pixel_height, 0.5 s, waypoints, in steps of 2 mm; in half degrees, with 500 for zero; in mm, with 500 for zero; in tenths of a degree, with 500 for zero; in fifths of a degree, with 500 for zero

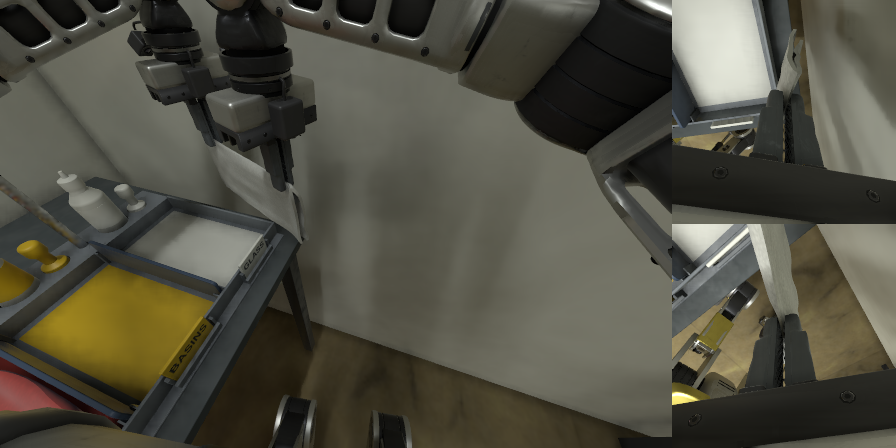R -78 193 276, 0 100 0, 65 0 76, 4. L -228 192 407, -1 100 -1, 65 1 76, 4. Base. Head 8 46. Camera 1220, 0 72 69, 100 0 0

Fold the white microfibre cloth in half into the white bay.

R281179514500500500496 L210136514501500500496 B499500582
